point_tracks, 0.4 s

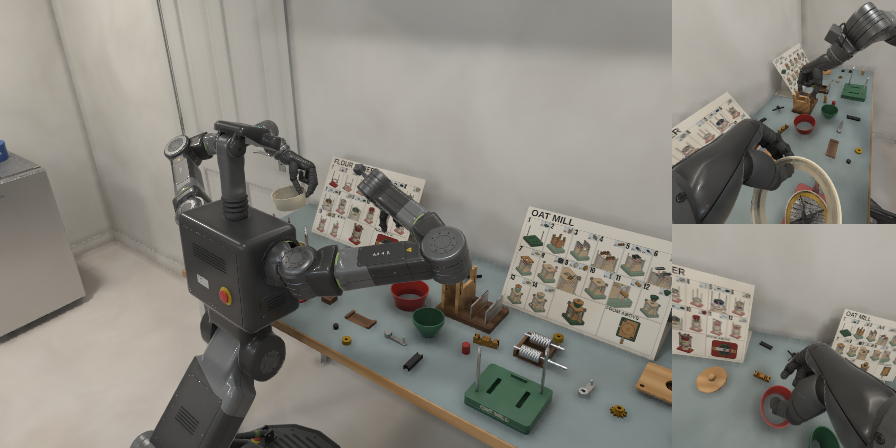R 159 6 1567, -12 71 70, 86 -28 42, 18, tips 15 24 124, 15 70 126, 6 43 74, -10 40 66, -21 39 59. L -94 -93 1657, 10 100 -1, -99 9 -6, 0, tips 15 -39 124, 23 -54 125, 6 -53 125, -10 -43 56, -22 -41 51. Base. Camera 991, -6 -89 -46
0: (399.0, 193.6, 1.483)
1: (385.3, 226.8, 1.559)
2: (396.1, 223.1, 1.575)
3: (0.015, 0.024, 0.124)
4: (0.015, 0.070, 0.126)
5: (0.006, 0.043, 0.074)
6: (-0.010, 0.040, 0.066)
7: (-0.021, 0.039, 0.059)
10: (300.0, 152.7, 1.658)
11: (300.4, 192.6, 1.656)
12: (307.0, 191.9, 1.657)
13: (0.015, -0.039, 0.124)
14: (0.023, -0.054, 0.125)
15: (0.006, -0.053, 0.125)
16: (-0.010, -0.043, 0.056)
17: (-0.022, -0.041, 0.051)
base: (0.000, 0.000, 0.000)

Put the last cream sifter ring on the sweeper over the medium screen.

0: (398.8, 193.5, 1.483)
1: (385.0, 226.7, 1.559)
2: (395.9, 223.0, 1.575)
4: (0.015, 0.069, 0.125)
5: (0.006, 0.044, 0.074)
6: (-0.010, 0.041, 0.065)
10: (297.8, 157.3, 1.650)
11: (298.3, 197.3, 1.648)
12: (304.9, 196.7, 1.649)
13: (0.018, -0.055, 0.118)
14: (0.021, -0.044, 0.121)
15: (0.005, -0.047, 0.122)
17: (-0.021, -0.041, 0.051)
